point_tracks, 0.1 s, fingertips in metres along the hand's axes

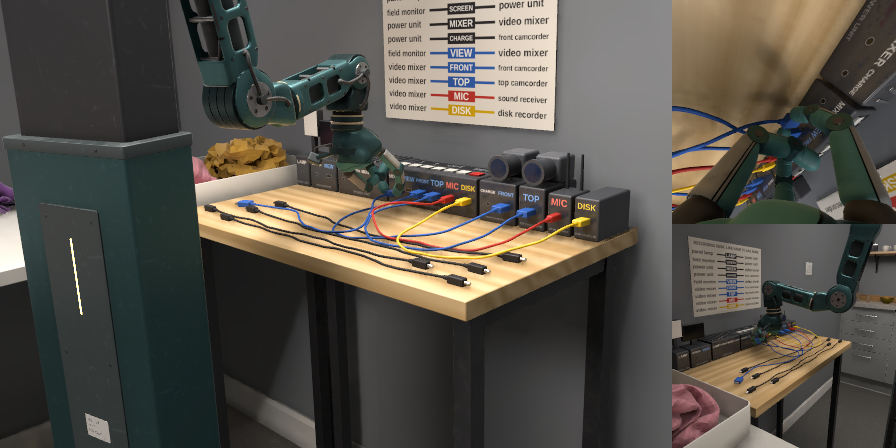R 95 -61 1436, 52 68 52, 63 -71 31, 28, tips 0 29 107, 15 9 151, -17 10 152. Base. Camera 355, -5 -97 -26
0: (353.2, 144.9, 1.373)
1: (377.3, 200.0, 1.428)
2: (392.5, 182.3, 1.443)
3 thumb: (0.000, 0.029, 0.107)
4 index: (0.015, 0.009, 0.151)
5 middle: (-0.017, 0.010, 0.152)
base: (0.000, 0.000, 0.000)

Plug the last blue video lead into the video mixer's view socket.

0: (355.0, 144.4, 1.376)
1: (381.4, 196.6, 1.433)
2: (391.9, 184.3, 1.443)
3 thumb: (0.000, 0.030, 0.106)
4 index: (0.004, 0.003, 0.146)
5 middle: (-0.007, 0.004, 0.148)
